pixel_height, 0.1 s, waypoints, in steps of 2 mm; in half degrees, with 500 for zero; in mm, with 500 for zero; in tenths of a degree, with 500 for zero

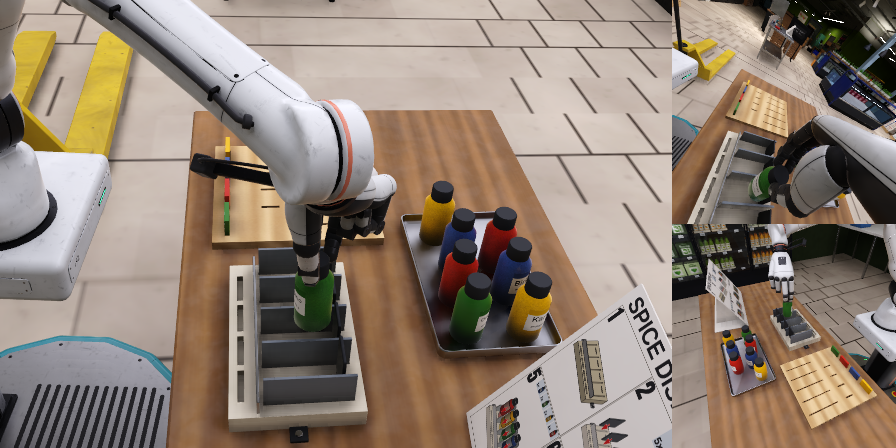R 14 601 635, -1 100 1, 24 -1 97, 25, tips 22 41 176, 34 87 179, 9 87 178, -14 61 80, -31 59 72. Base. Camera 1644, 4 65 76, 100 -6 0

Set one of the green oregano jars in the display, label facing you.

R317262517499501500486t503527492i496482494m500491496r500500500l501500501 B500500500
